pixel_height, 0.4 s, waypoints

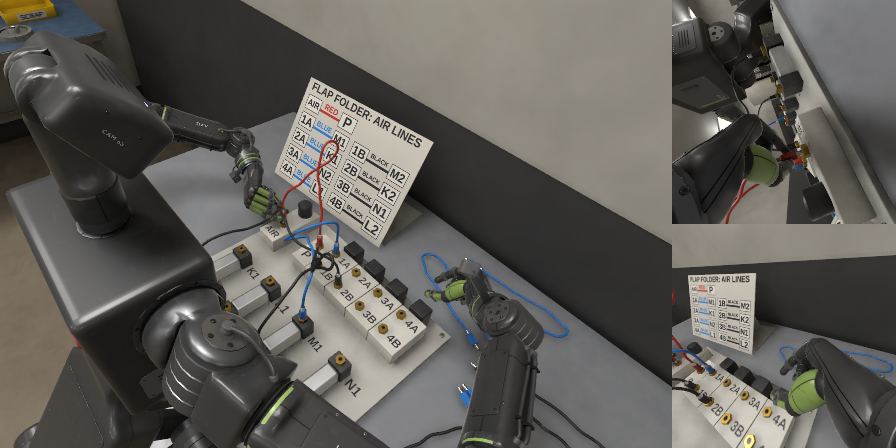R 232 667 498, -55 73 40, 59 0 81, 14, tips 15 27 124, 15 67 125, 6 44 74, -10 40 66, -22 39 60. L -94 746 765, 85 39 -36, 39 1 92, 0, tips 15 -36 124, 16 -58 125, 7 -45 63, -10 -43 56, -22 -42 51. Base. Camera 826, 4 71 70, 100 -6 0

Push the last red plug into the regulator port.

R435285159500500500501t500500500i500499500m500500500r500500500l500500500 L280213077500500500499t504470485i506530485m500500501r500500500l500500500 B500500500
